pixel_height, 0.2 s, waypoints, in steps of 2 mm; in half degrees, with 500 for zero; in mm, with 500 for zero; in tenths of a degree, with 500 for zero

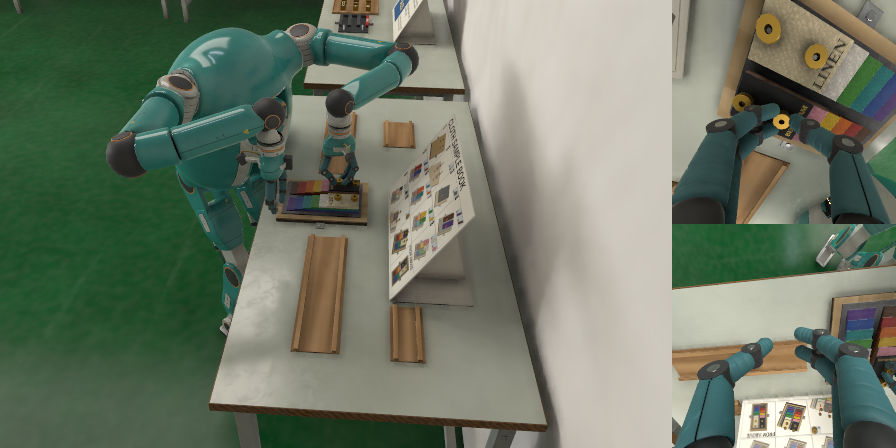R -135 815 1059, 1 100 0, 11 0 99, 23, tips 0 -21 145, 12 19 146, -12 20 147. L 16 903 1279, 0 100 0, -95 0 -33, 9, tips 0 13 144, 12 -13 146, -12 -12 146. Base. Camera 1813, 1 64 77, 100 -1 0

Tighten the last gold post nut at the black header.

R275201499500500500501t500500500i500501500m500500500 L338179455500550500491t500492497i500506498m500507498 B500500500
